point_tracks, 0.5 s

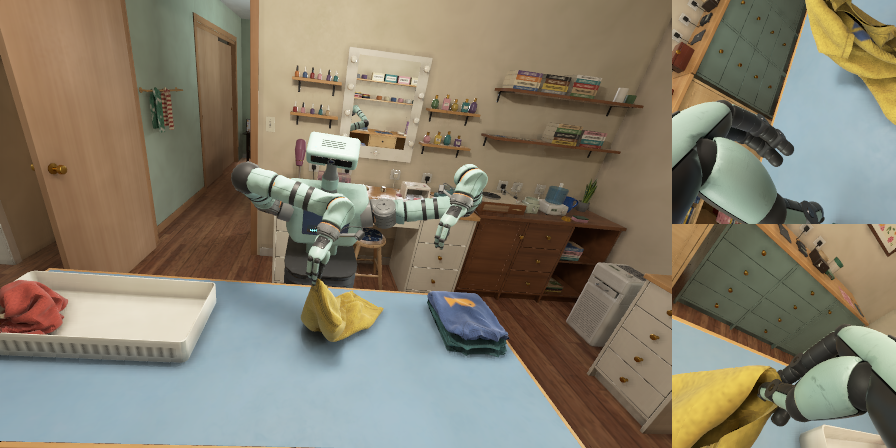R -56 146 797, -18 94 28, -45 18 -88, 0, tips 21 42 102, 18 48 107, 4 31 99. L 321 52 915, -6 88 47, 59 -35 73, 43, tips 13 -11 104, 18 -67 105, 3 -68 105. Base. Camera 1514, 11 -91 -41
0: (321.5, 236.0, 0.763)
1: (315.7, 277.0, 0.806)
2: (311.9, 279.6, 0.788)
3: (0.021, 0.042, 0.102)
4: (0.018, 0.048, 0.107)
5: (0.004, 0.031, 0.099)
10: (450.5, 204.2, 0.859)
11: (444.3, 236.2, 0.938)
12: (437.3, 244.3, 0.892)
13: (0.013, -0.011, 0.104)
14: (0.018, -0.067, 0.105)
15: (0.003, -0.068, 0.105)
base: (0.000, 0.000, 0.000)

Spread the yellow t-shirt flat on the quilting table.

0: (306.5, 261.1, 0.743)
1: (301.3, 301.8, 0.785)
2: (296.8, 304.9, 0.768)
3: (0.020, 0.074, 0.079)
4: (0.015, 0.016, 0.089)
5: (0.004, 0.031, 0.098)
10: (450.5, 204.2, 0.859)
11: (444.2, 236.2, 0.938)
12: (437.3, 244.3, 0.892)
